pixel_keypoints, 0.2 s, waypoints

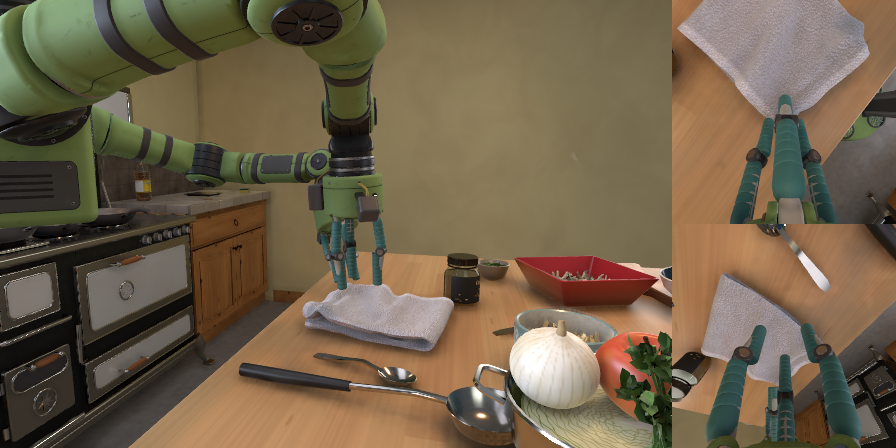R 31 75 632, 6 98 18, -75 16 -64, 45. L 22 92 821, 19 91 -37, -69 -14 -71, 29. Camera 271, 0 -99 -15

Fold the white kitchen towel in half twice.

R521457592543565577512579586 L497487503506569505516571490
